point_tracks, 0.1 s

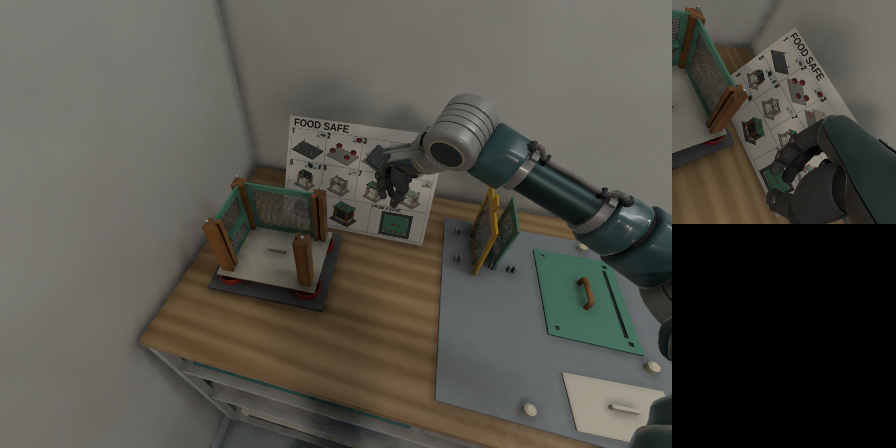R 104 -52 602, 0 67 75, -34 -70 63, 12, tips 15 34 124, 24 60 126, 6 61 125, -10 41 66, -21 39 60. Base. Head -5 48. Camera 717, 0 -67 -74
0: (399.6, 141.1, 0.512)
1: (393.7, 201.1, 0.592)
2: (386.2, 190.3, 0.612)
3: (0.015, 0.034, 0.124)
4: (0.024, 0.060, 0.126)
5: (0.006, 0.061, 0.125)
6: (-0.010, 0.041, 0.066)
7: (-0.021, 0.039, 0.060)
base: (0.000, 0.000, 0.000)
head: (-0.083, 0.836)

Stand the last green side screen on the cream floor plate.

0: (399.3, 141.0, 0.512)
1: (393.5, 201.1, 0.592)
2: (386.1, 190.4, 0.611)
3: (0.015, 0.033, 0.124)
6: (-0.010, 0.041, 0.065)
base: (-0.009, -0.030, 0.011)
